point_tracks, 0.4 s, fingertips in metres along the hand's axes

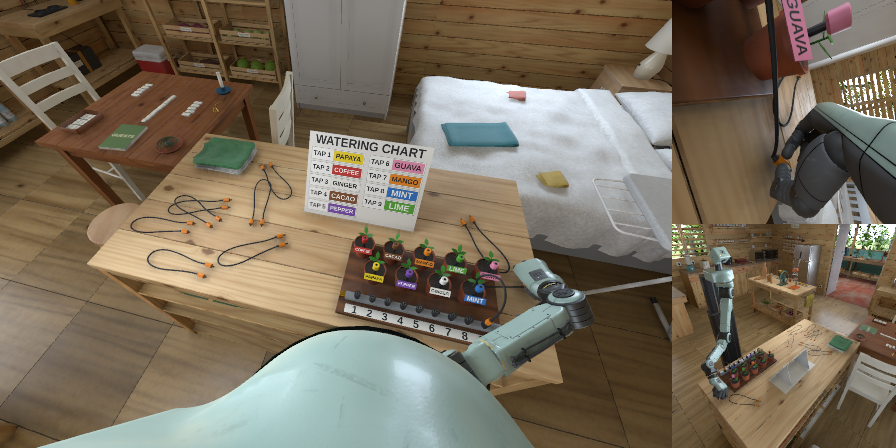R 611 192 855, 53 40 75, -18 -81 56, 1, tips 23 40 128, 24 68 131, 8 53 81, -13 50 72. Base. Camera 1628, 0 -61 -79
0: (527.6, 273.5, 0.766)
1: (529.6, 286.6, 0.849)
2: (525.7, 280.3, 0.861)
3 thumb: (0.023, 0.040, 0.128)
4 index: (0.024, 0.068, 0.131)
5 middle: (0.008, 0.053, 0.081)
6 ring: (-0.013, 0.050, 0.072)
base: (0.000, 0.000, 0.000)

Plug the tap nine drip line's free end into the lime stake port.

0: (529.8, 271.6, 0.757)
1: (531.5, 284.8, 0.841)
2: (527.7, 278.9, 0.852)
3 thumb: (0.023, 0.047, 0.125)
4 index: (0.025, 0.062, 0.127)
5 middle: (0.008, 0.053, 0.077)
6 ring: (-0.013, 0.051, 0.068)
